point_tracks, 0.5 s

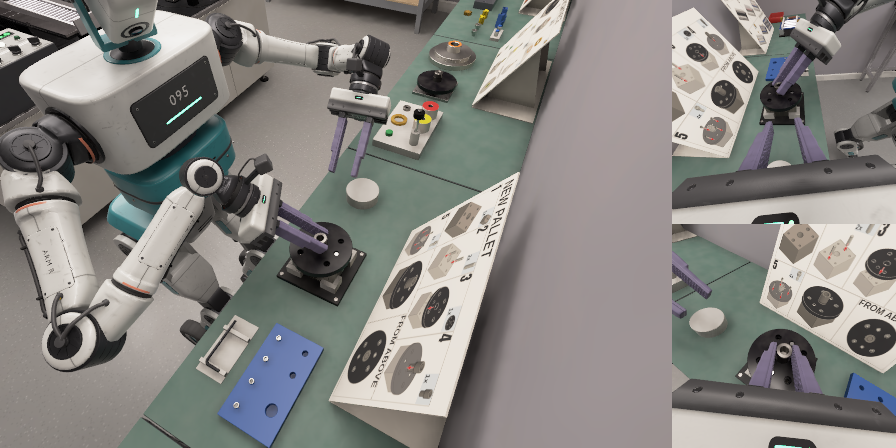R -33 32 727, 73 43 53, -1 79 -62, 27. L 17 -121 788, -24 97 3, -95 -24 21, 40. Base. Camera 695, -1 -61 -79
0: (270.0, 212.6, 0.663)
1: (319.4, 229.5, 0.741)
2: (318.5, 248.5, 0.712)
10: (356.1, 114.9, 0.785)
11: (329.9, 165.3, 0.795)
12: (355.8, 171.1, 0.782)
base: (0.000, 0.000, 0.000)

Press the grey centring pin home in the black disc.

0: (271.5, 213.7, 0.666)
1: (319.5, 236.2, 0.737)
2: (319.1, 244.4, 0.724)
10: (356.6, 115.2, 0.785)
11: (330.4, 165.6, 0.795)
12: (356.2, 171.4, 0.782)
